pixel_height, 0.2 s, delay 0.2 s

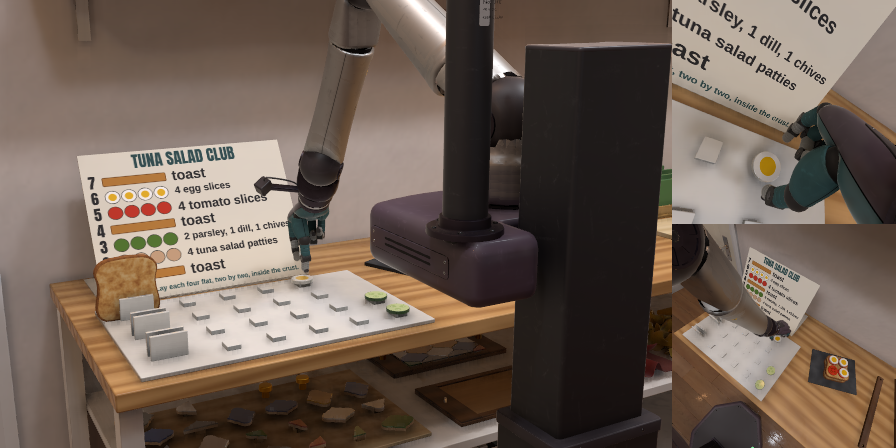R -74 468 1582, 0 100 0, -27 0 96, 38, tips 15 10 125, 15 83 125, 6 43 74, -10 40 66, -21 39 59. Base. Camera 529, 0 24 97, 100 1 0

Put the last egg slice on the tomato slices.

R300268042t500500500i500501500m500500500r500500500l500500500 B500500500
